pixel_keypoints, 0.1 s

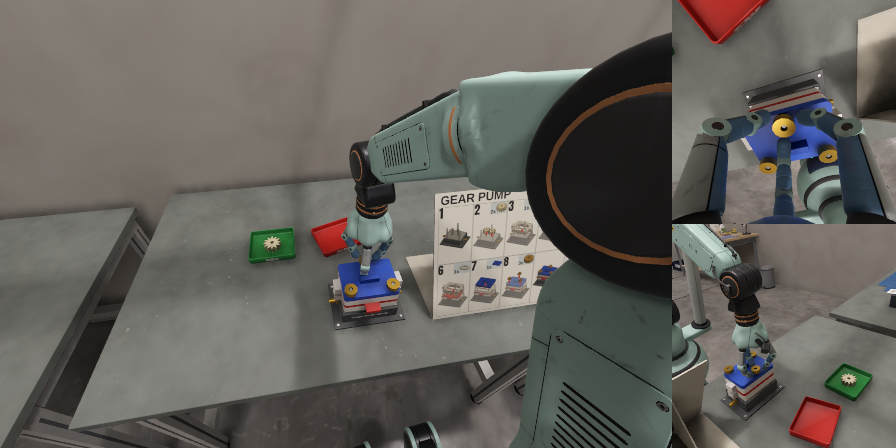R 67 79 619, 0 72 70, 79 43 -44, 35, tips 0 -26 146, 22 13 147, -22 13 147. Base. Camera 619, 0 -71 -70

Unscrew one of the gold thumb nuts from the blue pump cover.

R533493500519543497537558503t500502500i498499500m502499500
